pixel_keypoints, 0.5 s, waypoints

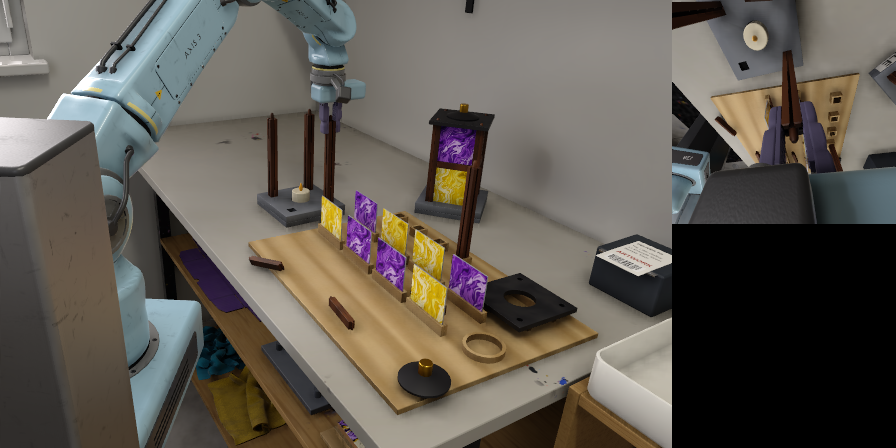R -18 -195 1167, -3 91 42, 85 -20 48, 15. Base. Camera 504, 3 -91 -42

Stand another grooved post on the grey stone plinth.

R491269503484361504496358501 B500500500
